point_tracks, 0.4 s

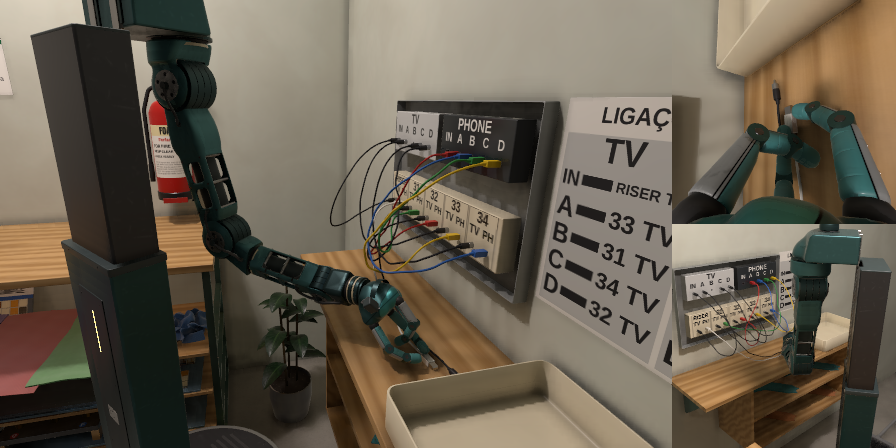R 166 241 760, 67 69 -28, -48 69 54, 30, tips 0 29 107, 17 10 152, -17 10 152. Base. Camera 493, 1 -95 -30
0: (377.1, 301.6, 0.793)
1: (428.5, 340.9, 0.746)
2: (413.2, 354.1, 0.773)
3: (0.000, 0.029, 0.107)
4: (0.017, 0.010, 0.152)
5: (-0.017, 0.010, 0.152)
base: (0.000, 0.000, 0.000)

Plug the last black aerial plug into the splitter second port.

0: (401.0, 303.2, 0.775)
1: (452.3, 347.2, 0.732)
2: (434.6, 358.6, 0.761)
4: (0.018, 0.011, 0.152)
